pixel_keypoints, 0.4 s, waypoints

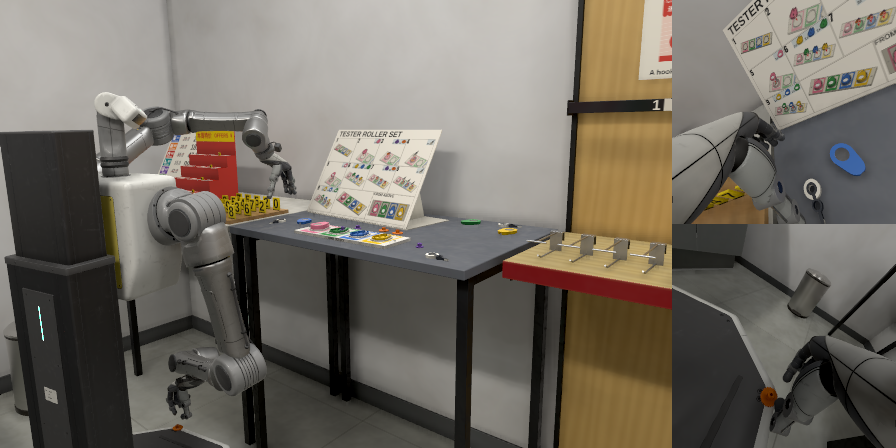R -490 600 1685, -4 99 11, -76 -10 64, 14, tips 16 29 122, 18 72 124, 7 47 80, -11 43 71. L -185 -106 1844, 3 98 19, -51 18 -84, 104, tips 9 10 133, 25 -112 135, 7 -113 135, -11 -113 131. Base. Camera 1196, -3 -98 -19

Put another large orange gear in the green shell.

R342745498345803499338797499t501500500m500501500r500500500 L444400500435456500456449500 B500500500
